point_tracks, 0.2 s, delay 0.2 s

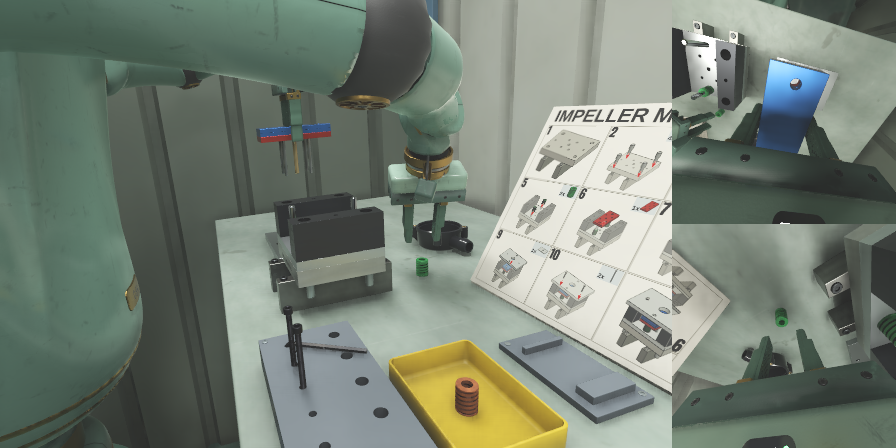R 143 15 673, 6 81 58, -100 6 2, 35. L -81 -171 769, 7 96 28, -31 -24 92, 56. Base. Camera 287, -7 -96 -27
0: (426.1, 167.9, 0.603)
1: (437.7, 231.1, 0.673)
2: (404.5, 233.1, 0.674)
10: (285.7, 65.8, 0.736)
11: (288.3, 132.4, 0.804)
12: (296.6, 133.9, 0.734)
base: (0.000, 0.000, 0.000)

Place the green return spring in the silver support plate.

0: (424.4, 175.9, 0.610)
1: (436.4, 237.4, 0.680)
2: (403.5, 239.5, 0.681)
10: (285.3, 64.8, 0.735)
11: (288.6, 131.6, 0.799)
12: (295.8, 132.9, 0.738)
